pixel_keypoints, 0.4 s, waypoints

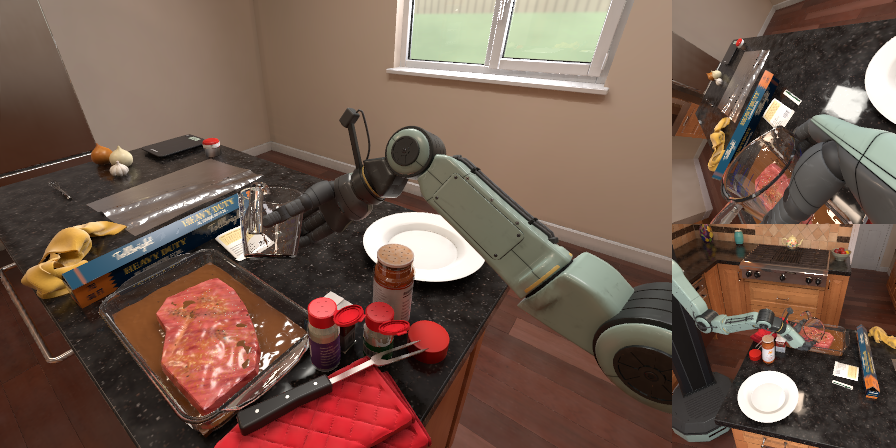R -102 4 607, -89 44 -9, -2 16 99, 96, tips 18 -13 147, 27 103 150, 5 101 150, -16 95 146. Camera 485, -3 -85 -53

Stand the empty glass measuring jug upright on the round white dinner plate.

R539443531478491577481483544t501526505i500476497m501484497r499498500
